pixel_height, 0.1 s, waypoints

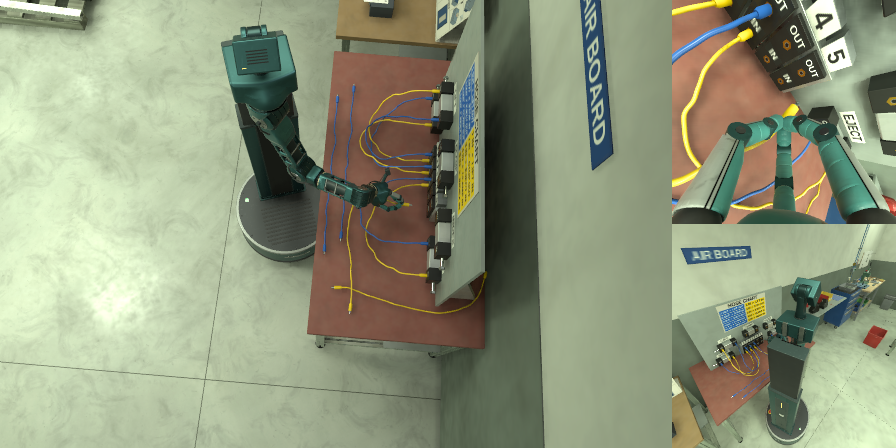R 303 1980 718, 78 62 -10, 20 -39 -90, 0, tips 0 -9 154, 5 3 152, -9 5 154. Base. Camera 2122, 3 95 30, 100 -3 0

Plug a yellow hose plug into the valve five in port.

R403204099500499505500t500509496i492496495m510494494 B500500500
